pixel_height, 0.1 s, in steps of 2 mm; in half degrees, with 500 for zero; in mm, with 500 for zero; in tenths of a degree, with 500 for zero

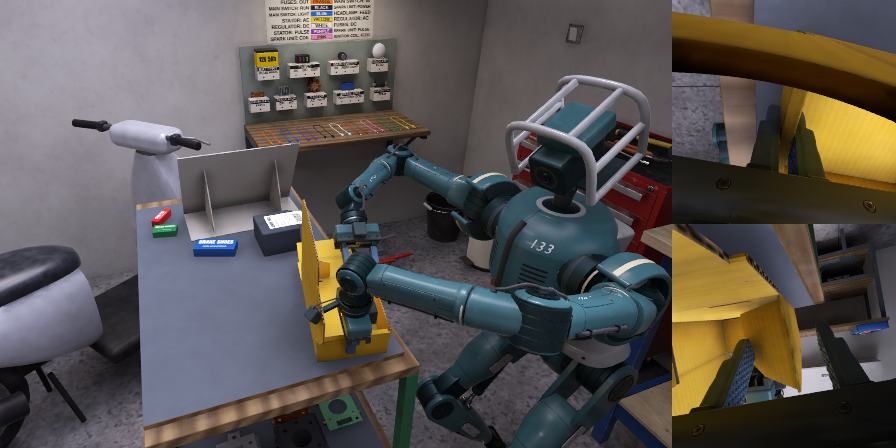R 69 655 938, 13 53 -84, 98 7 20, 56. L 34 692 729, -4 98 18, -19 -18 96, 8. Base. Camera 1596, 0 49 87, 100 -1 0

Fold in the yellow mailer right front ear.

R358262473500500500500 L349346449500500500498 B500500500
